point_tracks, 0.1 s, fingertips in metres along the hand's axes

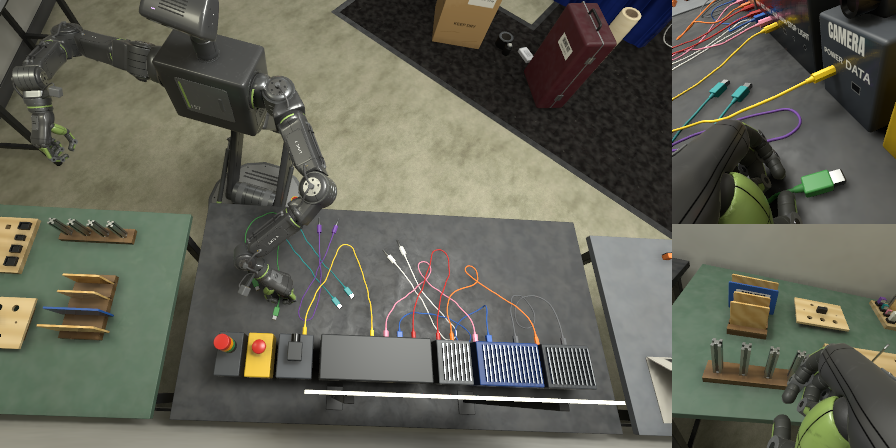R -807 -212 1165, 30 50 81, -34 85 -40, 4, tips 17 33 106, 18 61 108, 6 44 74, -10 40 66, -21 39 59. L -182 258 1247, -9 71 69, -99 -11 -2, 5, tips 18 -33 106, 18 -62 108, 6 -43 74, -10 -40 66, -21 -40 58. Base. Camera 1258, 6 -40 -92
0: (33.4, 125.8, 1.068)
1: (72.8, 150.6, 1.170)
2: (68.0, 156.7, 1.161)
3 thumb: (0.017, 0.033, 0.106)
4 index: (0.018, 0.061, 0.108)
5 middle: (0.006, 0.044, 0.074)
6 ring: (-0.010, 0.040, 0.066)
7 little: (-0.021, 0.039, 0.059)
10: (279.0, 279.5, 1.163)
11: (275.5, 301.6, 1.246)
12: (283.1, 302.4, 1.247)
13 thumb: (0.018, -0.033, 0.106)
14 index: (0.018, -0.062, 0.108)
15 middle: (0.006, -0.043, 0.074)
16 ring: (-0.010, -0.040, 0.066)
17 little: (-0.021, -0.040, 0.058)
base: (0.000, 0.000, 0.000)

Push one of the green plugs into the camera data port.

0: (33.5, 125.5, 1.068)
1: (72.9, 150.4, 1.170)
2: (68.0, 156.5, 1.160)
6 ring: (-0.010, 0.040, 0.065)
10: (280.5, 279.4, 1.162)
11: (275.7, 300.9, 1.245)
12: (283.1, 302.4, 1.245)
13 thumb: (0.018, -0.032, 0.107)
14 index: (0.018, -0.062, 0.107)
17 little: (-0.021, -0.039, 0.059)
